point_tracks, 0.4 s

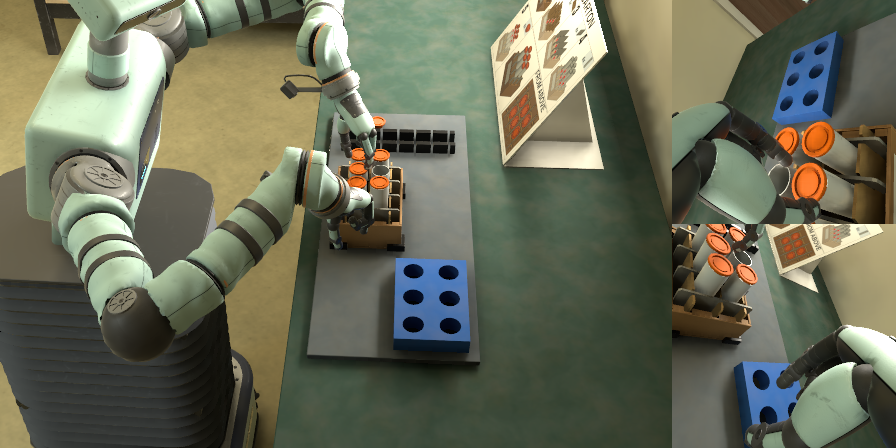R 23 17 1404, 2 73 68, 76 -45 47, 23, tips 13 15 105, 12 64 105, 5 37 62. L 38 -112 1578, 3 74 67, -66 -49 57, 20, tips 13 -16 104, 12 -62 105, 6 -37 55. Base. Camera 1146, -2 -73 -68
0: (349.8, 173.5, 1.323)
1: (339.5, 240.8, 1.394)
2: (360.8, 227.9, 1.414)
3: (0.013, 0.015, 0.105)
4: (0.012, 0.064, 0.105)
5: (0.005, 0.037, 0.062)
10: (355.8, 99.2, 1.498)
11: (349.1, 152.2, 1.590)
12: (365.0, 162.7, 1.567)
13: (0.013, -0.016, 0.104)
14: (0.012, -0.062, 0.105)
15: (0.006, -0.037, 0.055)
base: (0.000, 0.000, 0.000)

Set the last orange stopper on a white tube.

0: (349.6, 173.3, 1.323)
1: (339.4, 240.6, 1.394)
2: (360.7, 227.7, 1.414)
4: (0.012, 0.063, 0.105)
5: (0.005, 0.037, 0.061)
10: (361.7, 72.9, 1.553)
11: (354.1, 125.7, 1.645)
12: (371.3, 135.1, 1.623)
14: (0.012, -0.064, 0.105)
15: (0.006, -0.037, 0.062)
